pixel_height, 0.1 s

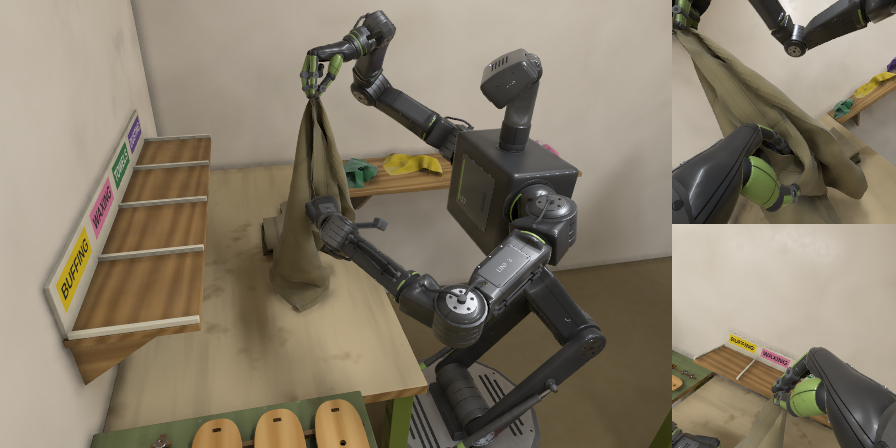R -49 302 1077, -32 85 -41, -89 -42 -19, 0, tips 14 39 126, 24 49 125, 7 52 128, -10 43 56, -22 42 51. L -23 621 1030, -14 80 58, 20 60 -77, 43, tips 15 -18 125, 24 -76 126, 6 -76 125, -10 -40 66, -22 -39 60. Base. Camera 844, 0 52 85, 100 -1 0

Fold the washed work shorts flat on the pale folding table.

R313091543500500500501t506543476i493481490m496476485r500500500l500500500 L324223216499501500501t500500500m500500500r500500500l500499500
